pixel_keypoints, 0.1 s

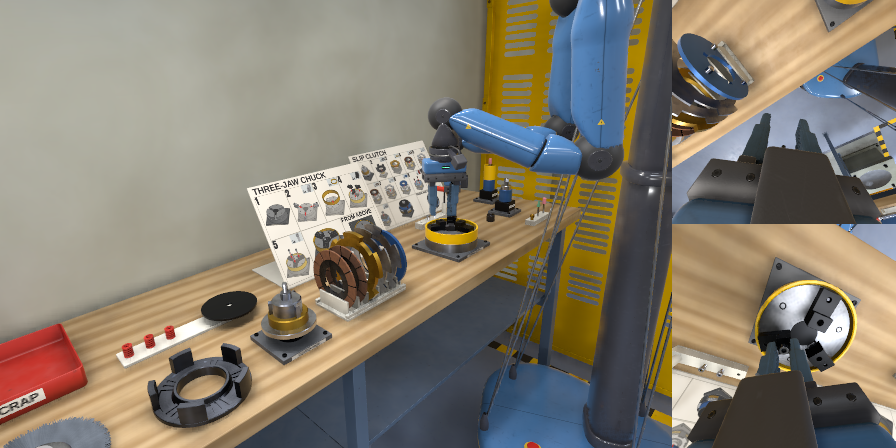R 371 -43 1340, 7 94 33, -26 33 -91, 19. L 260 -36 1018, 6 94 33, 100 -4 -7, 38. Base. Camera 533, -7 -94 -33

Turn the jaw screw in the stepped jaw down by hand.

R615424500614477494614481507 L606403500 B500500500
